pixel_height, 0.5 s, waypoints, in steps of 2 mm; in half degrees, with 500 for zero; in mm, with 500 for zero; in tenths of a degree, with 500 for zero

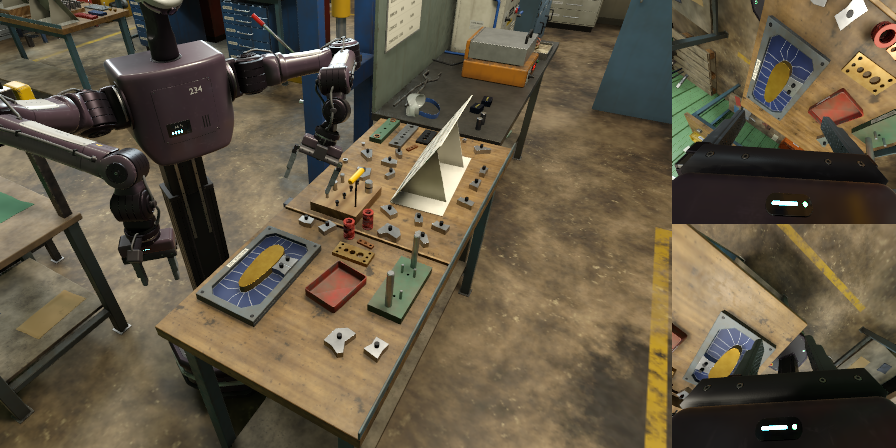R -419 746 730, 0 100 0, -97 0 -24, 59. L -91 700 1045, -40 87 -30, 92 38 -12, 110. Base. Camera 1826, -1 63 77, 100 2 0

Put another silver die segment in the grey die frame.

R159275541501500500500 L298181558512520478500 B500500500
